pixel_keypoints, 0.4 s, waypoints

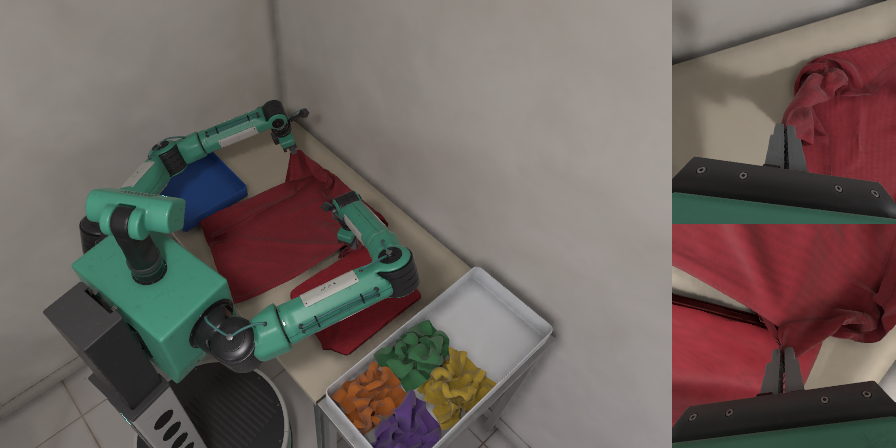R 59 66 1789, 11 58 81, 41 -77 49, 4. L -153 -265 1972, 22 43 88, 29 83 -48, 2. Base. Camera 1543, 0 -61 -79

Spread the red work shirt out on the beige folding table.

R518499498521533500521529497 L442354512453384513453381511 B500500500
